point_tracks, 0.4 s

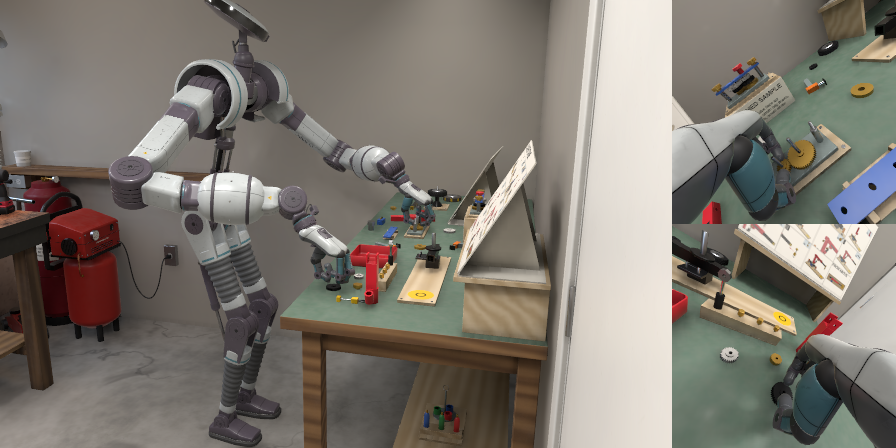R -10 166 1713, 2 97 22, 82 11 -56, 6, tips 24 39 133, 26 77 136, 9 54 93. L 310 8 2305, 3 97 24, -91 -7 41, 6, tips 25 -40 133, 26 -76 135, 9 -56 78. Base. Camera 1455, 0 -97 -25
0: (330.5, 241.0, 1.686)
1: (327.7, 281.8, 1.720)
2: (335.4, 283.4, 1.705)
3: (0.024, 0.039, 0.133)
4: (0.026, 0.077, 0.136)
5: (0.009, 0.054, 0.093)
10: (417.6, 193.7, 2.276)
11: (414.4, 224.8, 2.310)
12: (421.0, 225.3, 2.299)
13: (0.025, -0.040, 0.133)
14: (0.026, -0.076, 0.135)
15: (0.009, -0.056, 0.078)
base: (0.000, 0.000, 0.000)

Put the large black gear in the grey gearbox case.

0: (330.6, 244.4, 1.689)
1: (327.8, 285.1, 1.723)
2: (335.5, 286.7, 1.708)
4: (0.026, 0.077, 0.135)
10: (417.5, 194.4, 2.277)
11: (414.9, 225.6, 2.310)
12: (420.1, 226.0, 2.302)
13: (0.027, -0.053, 0.128)
14: (0.029, -0.061, 0.128)
